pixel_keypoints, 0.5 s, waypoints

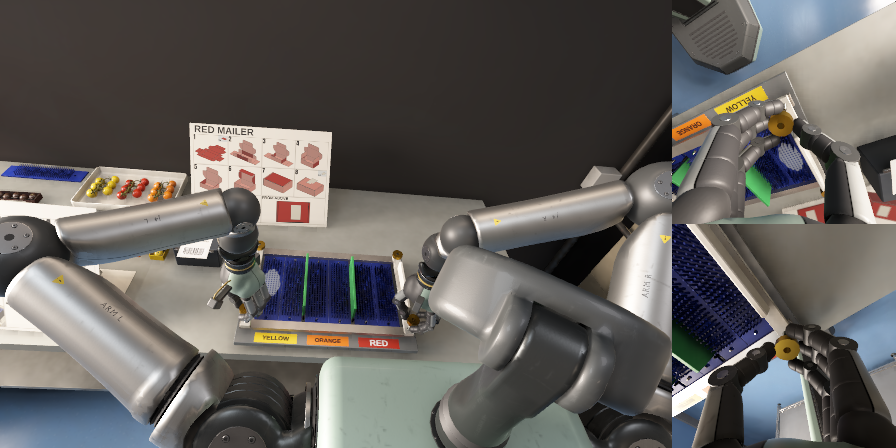R 181 222 871, -10 72 69, 86 41 -30, 23, tips 0 -18 145, 23 11 145, 0 23 148, -23 11 145. L -206 186 834, -11 73 67, -87 -40 29, 23, tips 0 18 145, 23 -10 144, 0 -23 148, -23 -11 145. Base. Camera 806, 11 -72 -68

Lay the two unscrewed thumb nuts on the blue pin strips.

R580570511563611511571623508t500507498i500501500m500485495r500500500 L440551513437597513443610510t500496499i500497501m500512496r500498501 B500500500
